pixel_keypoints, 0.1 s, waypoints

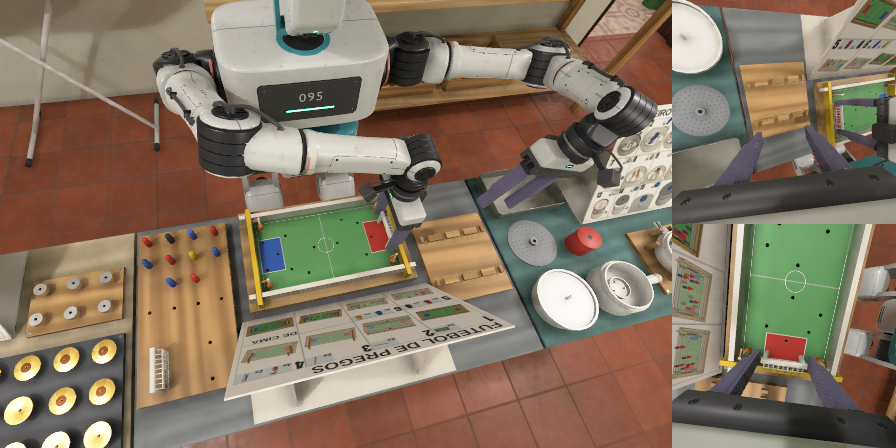R 116 9 803, -9 46 88, -23 -87 43, 86. L 349 -50 744, -40 49 77, -88 1 -47, 76. Base. Camera 747, 8 -46 -89

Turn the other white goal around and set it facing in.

R564452457558527462544465464 L709413500645463501674465500 B500500500
